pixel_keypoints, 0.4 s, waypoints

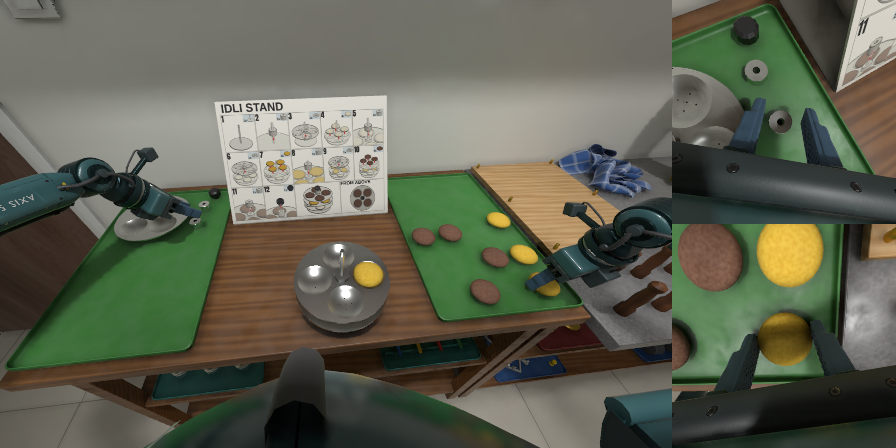R 435 117 535, -6 57 82, 96 -20 20, 55. L -365 -36 645, 34 22 91, 83 39 -40, 39. Base. Camera 479, 0 -72 -69

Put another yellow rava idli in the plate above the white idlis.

R766529468699580475725568473 B500500500
